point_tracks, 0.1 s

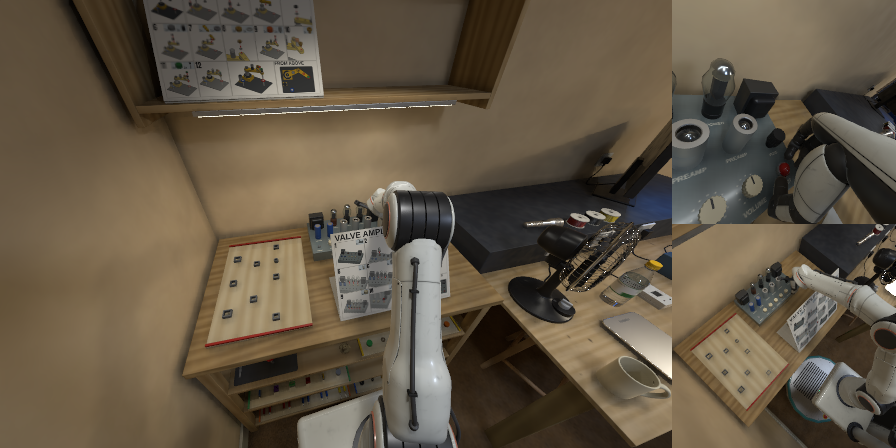R 232 60 1032, 0 79 61, 66 -46 60, 18, tips 24 39 154, 24 94 156, 9 62 105, -14 57 93, -31 56 85. Base. Camera 1545, 0 -79 -61
0: (389.2, 214.9, 0.958)
1: (383.2, 238.1, 1.020)
2: (387.6, 234.0, 1.043)
3: (0.024, 0.039, 0.154)
4: (0.024, 0.094, 0.156)
5: (0.009, 0.062, 0.105)
6: (-0.014, 0.057, 0.093)
7: (-0.031, 0.056, 0.085)
base: (0.000, 0.000, 0.000)

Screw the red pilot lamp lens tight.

0: (389.2, 214.9, 0.958)
1: (383.4, 238.0, 1.021)
2: (387.4, 234.2, 1.042)
3: (0.025, 0.042, 0.154)
4: (0.025, 0.091, 0.156)
7: (-0.030, 0.055, 0.085)
